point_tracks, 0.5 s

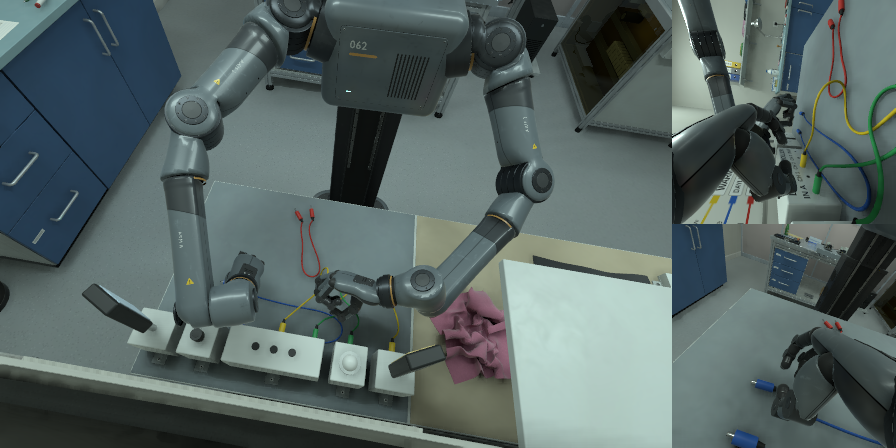R -240 132 780, -40 43 81, 27 -79 55, 11, tips 17 27 107, 26 65 109, 6 44 75, -13 40 67. L -25 181 700, -62 69 36, 73 68 -3, 11, tips 17 -27 107, 26 -66 109, 6 -44 75, -13 -40 66. Base. Camera 793, 7 -50 -86
0: (244.0, 261.4, 0.682)
1: (232.8, 283.5, 0.771)
2: (238.4, 272.1, 0.788)
3: (0.017, 0.027, 0.107)
4: (0.026, 0.065, 0.109)
5: (0.006, 0.044, 0.075)
6: (-0.013, 0.040, 0.067)
10: (359.8, 271.0, 0.657)
11: (328.9, 311.5, 0.700)
12: (318.4, 301.6, 0.701)
13: (0.017, -0.027, 0.107)
14: (0.026, -0.066, 0.109)
15: (0.006, -0.044, 0.075)
16: (-0.013, -0.040, 0.066)
base: (0.000, 0.000, 0.000)

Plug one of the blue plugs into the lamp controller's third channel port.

0: (239.4, 269.1, 0.709)
1: (229.1, 288.0, 0.800)
2: (235.6, 277.2, 0.817)
4: (0.025, 0.065, 0.109)
6: (-0.013, 0.040, 0.066)
10: (359.6, 271.2, 0.657)
11: (328.8, 311.8, 0.700)
12: (318.2, 301.7, 0.701)
16: (-0.013, -0.041, 0.066)
